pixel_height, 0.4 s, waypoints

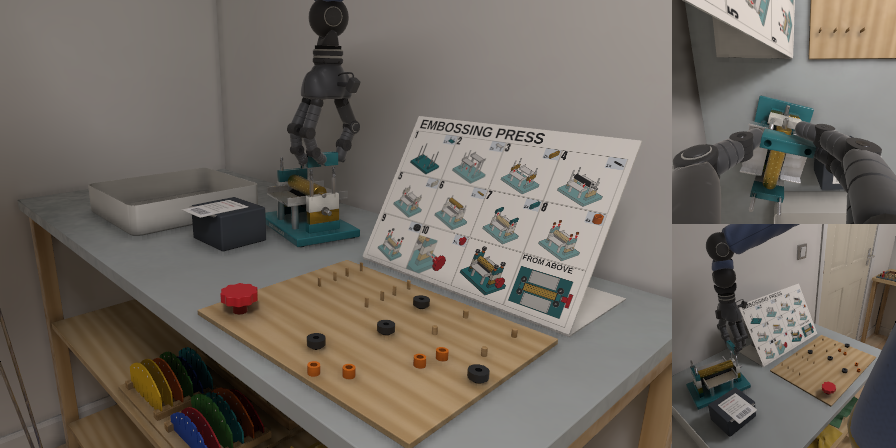R -20 203 1149, -2 100 -1, -78 -2 -63, 51, tips 0 -38 177, 15 23 175, -15 47 179. Base. Camera 389, 0 29 96, 100 0 0

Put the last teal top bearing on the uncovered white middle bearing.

R326158176500500500485t500517496i500499500m500471495 B500500500
